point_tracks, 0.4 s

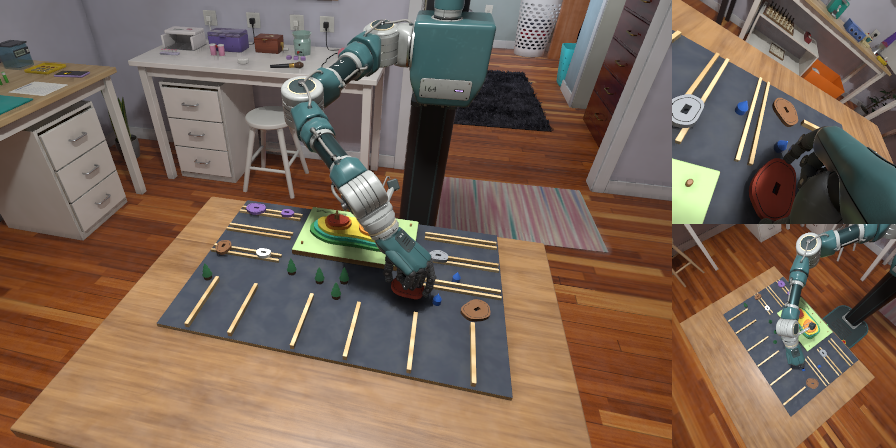R 148 125 876, -1 80 60, 86 31 -40, 43, tips 15 7 125, 15 88 125, 6 44 67, -10 41 60, -22 40 54. Camera 667, 0 -80 -60
0: (413.2, 238.3, 0.804)
1: (392.3, 277.9, 0.888)
2: (420.7, 289.0, 0.863)
3: (0.015, 0.007, 0.125)
4: (0.015, 0.088, 0.125)
5: (0.006, 0.044, 0.067)
6: (-0.010, 0.041, 0.060)
7: (-0.022, 0.040, 0.054)

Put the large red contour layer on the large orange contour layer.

0: (413.5, 235.1, 0.799)
1: (396.0, 276.0, 0.882)
2: (417.6, 285.2, 0.861)
3: (0.015, 0.012, 0.125)
4: (0.016, 0.082, 0.125)
6: (-0.010, 0.041, 0.061)
7: (-0.021, 0.040, 0.055)
